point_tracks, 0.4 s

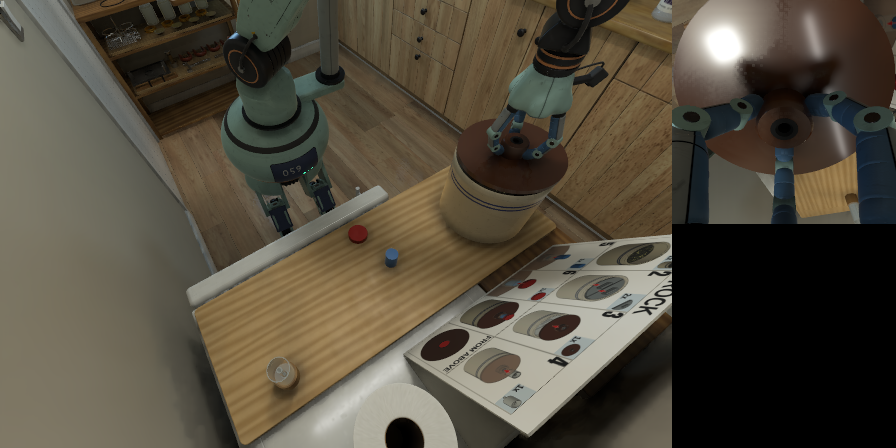R 329 -147 582, 8 55 83, -29 81 -51, 39, tips 0 -28 146, 24 14 146, -23 14 146. Base. Camera 647, -8 -56 -83
0: (543.4, 83.9, 0.482)
1: (513.0, 133.1, 0.597)
2: (512.8, 154.7, 0.567)
3: (0.000, -0.028, 0.146)
4: (0.024, 0.014, 0.146)
5: (-0.023, 0.014, 0.146)
base: (0.000, 0.000, 0.000)

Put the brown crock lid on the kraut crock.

0: (540.7, 87.4, 0.487)
1: (511.0, 138.2, 0.597)
2: (510.8, 154.4, 0.575)
3: (0.000, -0.001, 0.134)
4: (-0.007, -0.005, 0.127)
5: (0.006, -0.003, 0.128)
